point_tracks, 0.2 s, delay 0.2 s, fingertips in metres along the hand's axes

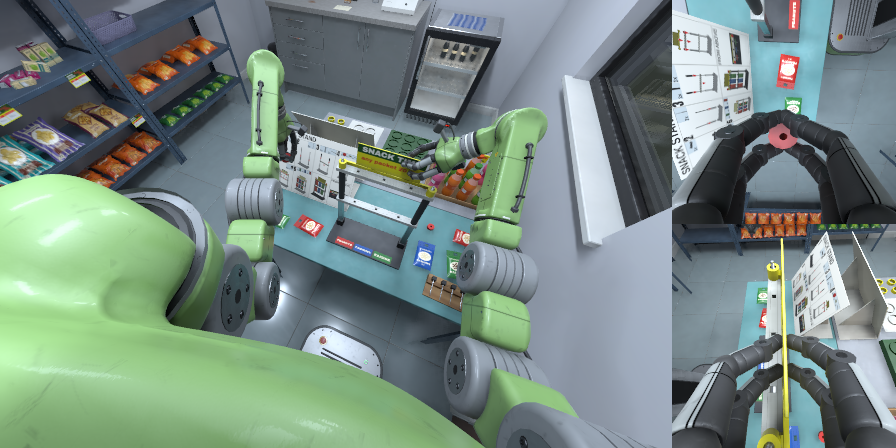R 215 -168 658, -65 11 75, 41 -78 47, 0, tips 19 -6 146, 18 8 146, -18 7 147, -18 -7 146. L -163 -218 731, 0 51 86, -40 79 -47, 0, tips 19 1 146, 18 -6 146, -18 -7 145, -18 7 147. Base. Camera 917, 0 -51 -86
0: (450.6, 151.4, 0.567)
1: (407.4, 168.0, 0.653)
2: (409.1, 163.5, 0.663)
3 thumb: (0.019, -0.006, 0.146)
4 index: (0.018, 0.008, 0.146)
5 middle: (-0.018, 0.007, 0.147)
6 ring: (-0.018, -0.007, 0.146)
10: (276.9, 123.4, 0.628)
11: (283.4, 158.2, 0.726)
12: (286.5, 154.2, 0.736)
13 thumb: (0.019, 0.001, 0.146)
14 index: (0.018, -0.006, 0.146)
15 middle: (-0.018, -0.007, 0.145)
16 ring: (-0.018, 0.007, 0.147)
base: (0.000, 0.000, 0.000)

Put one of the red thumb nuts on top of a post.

0: (450.4, 151.6, 0.568)
1: (406.6, 169.9, 0.651)
2: (409.6, 162.2, 0.666)
3 thumb: (0.019, -0.017, 0.146)
4 index: (0.018, 0.019, 0.146)
5 middle: (-0.018, 0.019, 0.146)
6 ring: (-0.018, -0.017, 0.146)
10: (277.0, 123.4, 0.628)
11: (283.5, 158.2, 0.727)
12: (286.6, 154.2, 0.736)
13 thumb: (0.019, -0.003, 0.144)
14 index: (0.018, 0.004, 0.142)
15 middle: (-0.018, 0.000, 0.142)
16 ring: (-0.018, -0.003, 0.142)
